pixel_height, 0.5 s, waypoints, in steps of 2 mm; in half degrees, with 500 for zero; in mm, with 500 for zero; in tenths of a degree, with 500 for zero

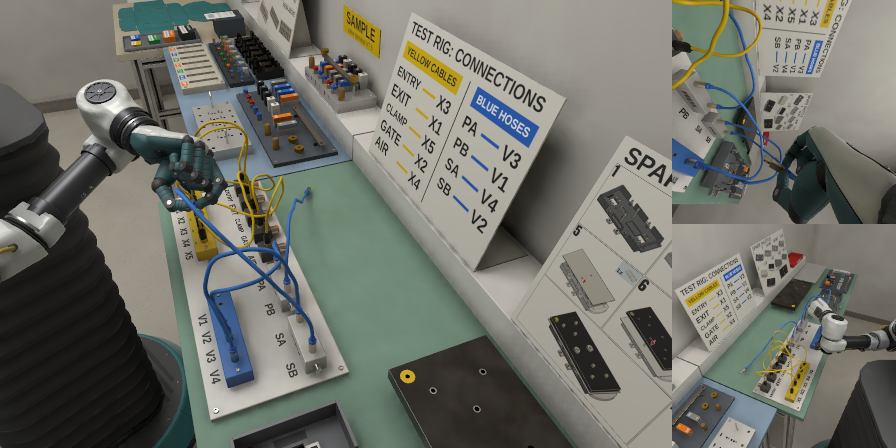R -196 399 508, 23 45 -86, 97 -19 17, 0, tips 18 36 106, 19 56 108, 7 45 62, -10 42 56, -22 41 51. Base. Camera 1480, 0 64 77, 100 0 0

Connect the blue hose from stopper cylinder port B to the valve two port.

R208283489472457510501t503520486i505480485m500500500r500500500l501499501 B500500500
